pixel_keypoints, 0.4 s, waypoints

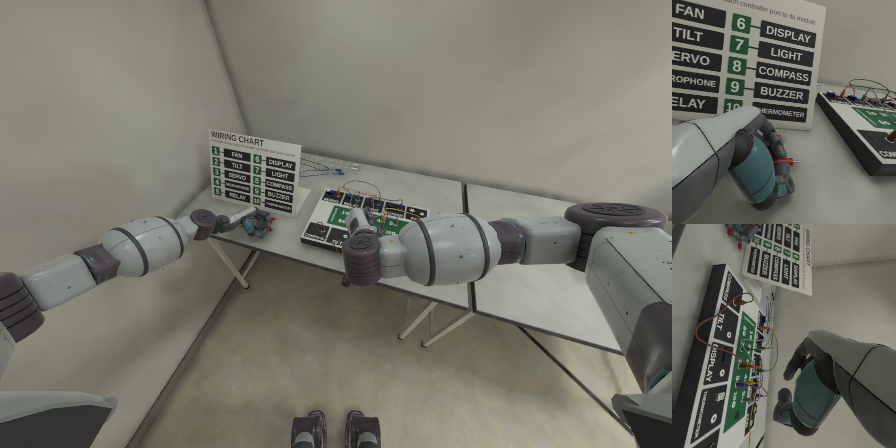R 126 2 701, 64 -1 76, -53 -73 43, 6, tips 24 39 133, 26 77 135, 9 54 93. L -280 24 935, 66 53 53, -13 77 -62, 0, tips 25 -43 132, 28 -69 135, 9 -54 88. Base. Head 0 51. Camera 741, 0 -63 -78

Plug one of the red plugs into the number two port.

R517500500542506497535493503t500500500i500500500m500500500 L404474467430502470431496470t500495499i500505498m500500493 E500499
